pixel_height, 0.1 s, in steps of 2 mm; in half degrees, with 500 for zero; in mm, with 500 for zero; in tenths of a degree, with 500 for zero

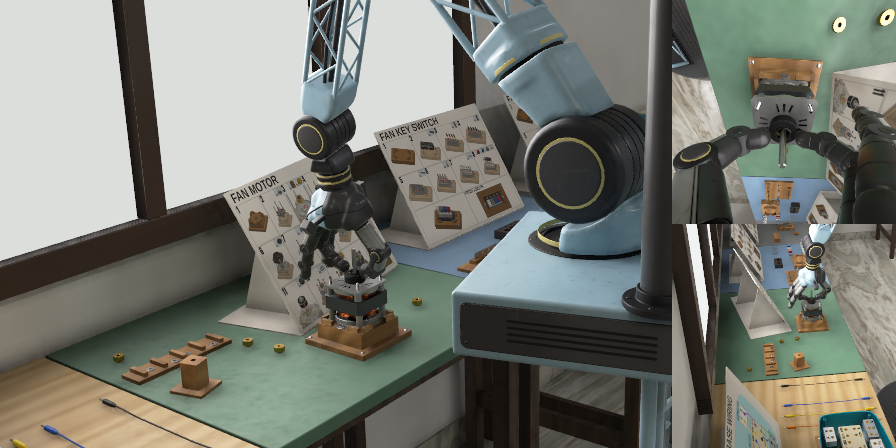R 1 593 1685, 14 98 16, -75 0 66, 29, tips 0 -29 158, 30 97 176, 0 24 160, -30 95 176. Base. Camera 1524, -2 29 96, 100 6 0

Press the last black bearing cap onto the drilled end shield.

R354271465500500500485t500512494i500500500m500481491r500501500 B500500500
